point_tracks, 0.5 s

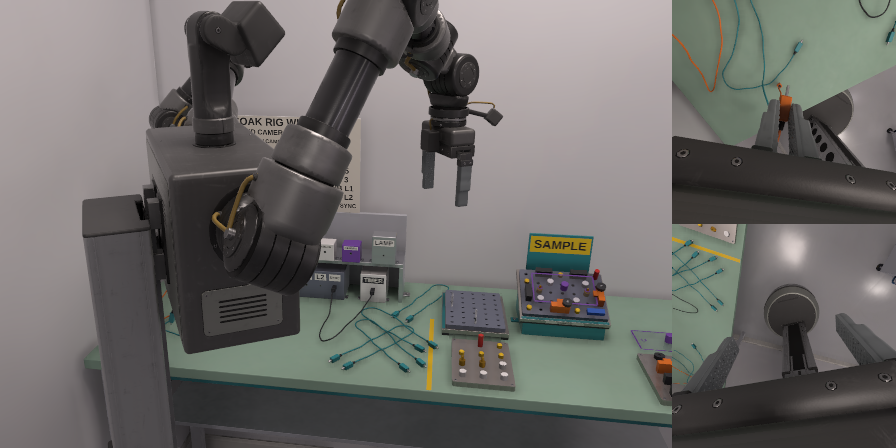R 197 -61 1151, 0 94 33, 35 31 -88, 110. L -365 10 1651, 17 91 39, 66 19 -73, 12. Base. Camera 883, 0 -94 -33
0: (446.8, 124.0, 1.111)
1: (425.9, 180.4, 1.208)
2: (461.9, 199.2, 1.093)
10: (183.7, 184.2, 1.605)
11: (198.9, 228.0, 1.639)
12: (192.8, 225.6, 1.663)
base: (0.000, 0.000, 0.000)

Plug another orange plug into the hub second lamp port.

10: (160.3, 139.9, 1.563)
11: (169.2, 185.2, 1.613)
12: (165.1, 183.0, 1.626)
